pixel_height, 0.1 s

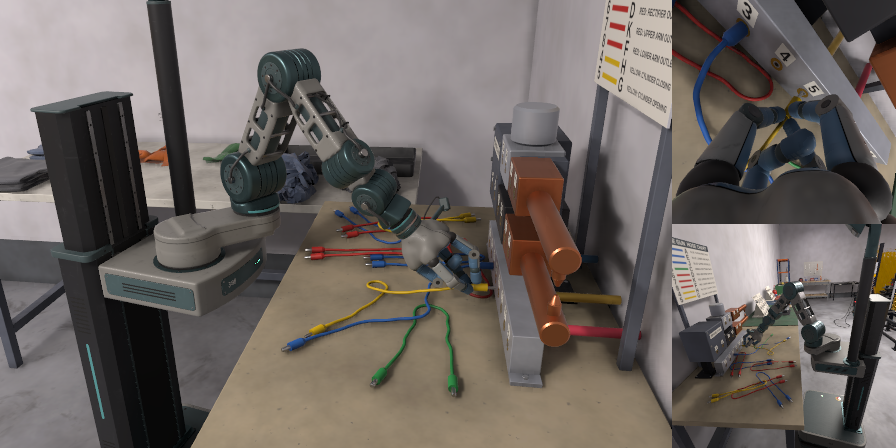R 245 552 1020, 69 72 -10, -14 0 -99, 3, tips 0 -10 158, 22 0 157, 0 11 157, 23 0 98. Base. Camera 601, -1 38 93, 100 2 0

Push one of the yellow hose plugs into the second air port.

R465284046500500500497t500519488i498500499m500483490r500500501 B500500500
